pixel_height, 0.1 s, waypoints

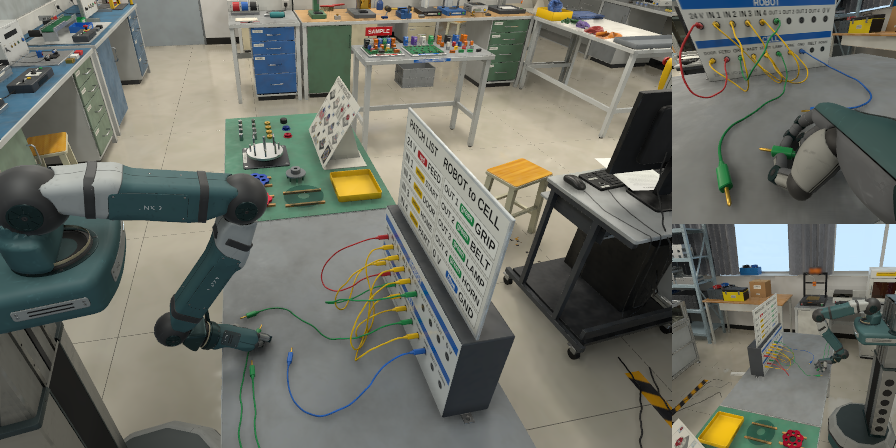R -191 892 743, 27 72 64, 92 0 -39, 1, tips 18 35 106, 20 57 108, 6 44 64. Base. Camera 889, 1 58 81, 100 -1 0

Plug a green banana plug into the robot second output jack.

R258335000499500500499t501510495i500491495m500500499 B500500500
